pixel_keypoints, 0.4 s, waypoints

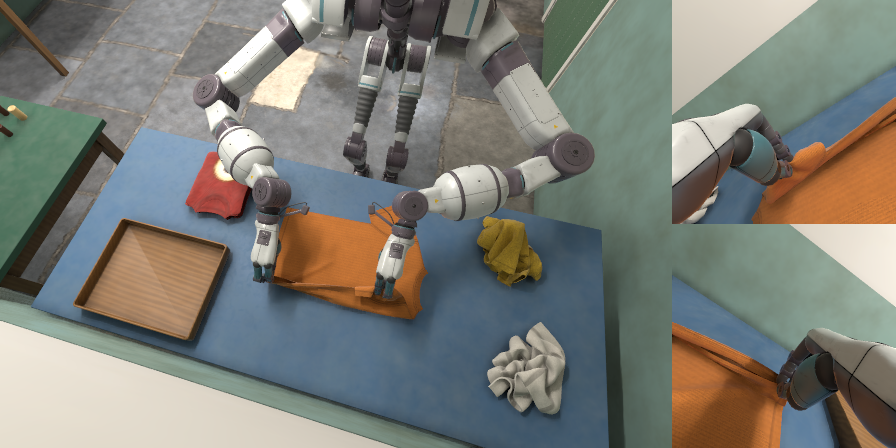R -200 151 1028, -7 70 71, -23 68 -70, 0, tips 23 53 151, 29 69 154, 6 67 153. L 131 186 971, -9 76 65, 23 -62 75, 0, tips 20 -46 154, 30 -63 155, 6 -60 154. Base. Camera 1053, -2 -40 -92

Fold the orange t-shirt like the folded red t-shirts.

R433527517436566509433573508t501516494i500485494m500496498 L553536546546578537545587529t504471489i499519492m501508496 B500500500
